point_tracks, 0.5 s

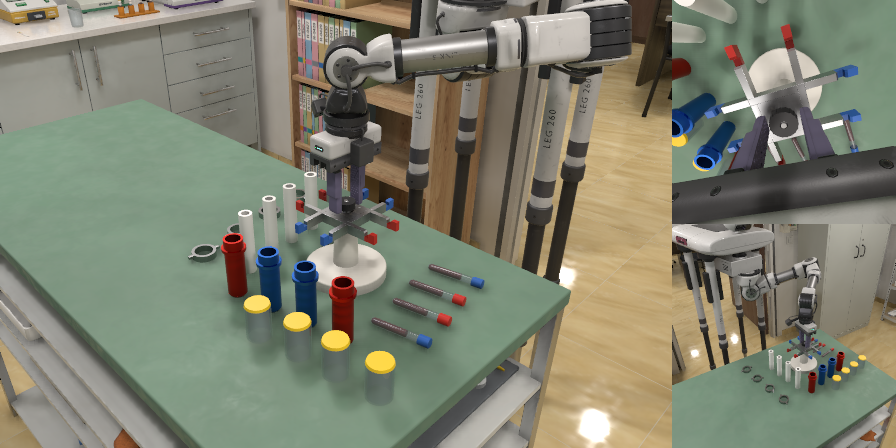R 16 -38 1006, 0 87 50, 73 -34 59, 36. Base. Camera 608, 0 -87 -50
0: (345.4, 129.5, 0.946)
1: (332.3, 205.0, 0.989)
2: (357.3, 193.9, 1.023)
base: (0.000, 0.000, 0.000)

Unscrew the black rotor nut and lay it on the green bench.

0: (345.7, 130.8, 0.948)
1: (328.6, 198.2, 1.014)
2: (362.1, 202.7, 1.000)
